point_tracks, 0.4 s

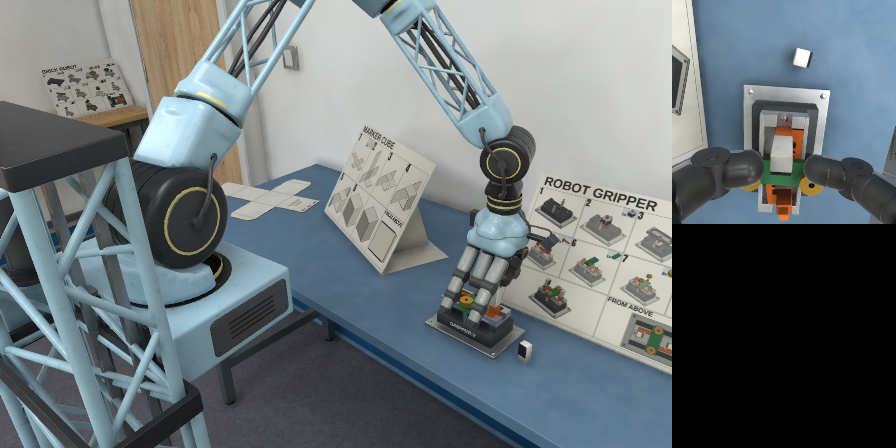R 312 125 1046, 7 88 48, -73 37 -58, 29, tips 0 -27 158, 30 125 157, 0 25 159, -30 123 158. Base. Camera 717, -6 -89 -44
0: (500.4, 234.0, 0.989)
1: (502.8, 282.1, 1.061)
2: (488.8, 293.3, 1.032)
3: (0.000, -0.027, 0.158)
4: (0.030, 0.125, 0.157)
5: (0.000, 0.025, 0.159)
6: (-0.030, 0.123, 0.158)
base: (0.000, 0.000, 0.000)

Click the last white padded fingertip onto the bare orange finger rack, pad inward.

0: (502.2, 225.6, 0.979)
1: (504.6, 274.9, 1.050)
2: (490.4, 285.9, 1.022)
4: (0.030, 0.124, 0.157)
6: (-0.030, 0.125, 0.157)
